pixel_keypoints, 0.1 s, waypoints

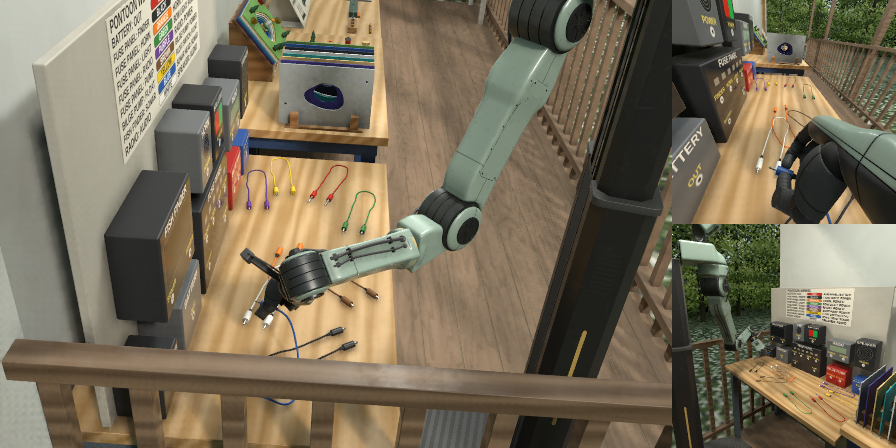R -137 166 1333, -52 63 57, 39 -42 82, 0, tips 22 42 128, 24 68 131, 8 54 76, -14 52 68. Base. Camera 964, 6 -84 -54

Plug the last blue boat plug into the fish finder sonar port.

R439558446404627435408616441t501507497i502491495m500500500r500500500 B500500499
